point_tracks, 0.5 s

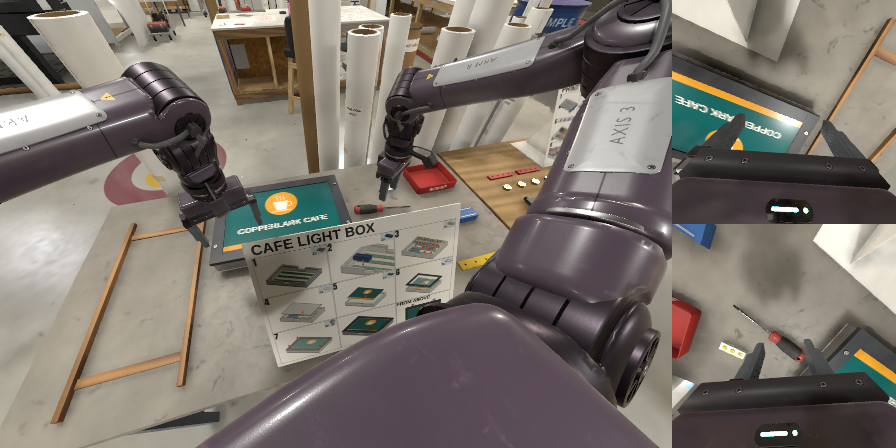R 156 -100 670, 0 64 77, -61 61 -51, 56. L -236 13 510, 0 64 77, -85 41 -34, 110. Base. Head -32 50. Camera 1461, 0 -63 -77
0: (395.8, 154.7, 0.578)
1: (393.4, 183.2, 0.689)
2: (380.9, 196.6, 0.651)
10: (208.6, 189.0, 0.417)
11: (201.5, 241.1, 0.488)
12: (258.9, 217.4, 0.532)
base: (0.000, 0.000, 0.000)
head: (-0.557, 0.879)

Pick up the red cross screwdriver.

0: (392.6, 158.9, 0.601)
1: (387.0, 184.5, 0.716)
2: (382.5, 200.2, 0.671)
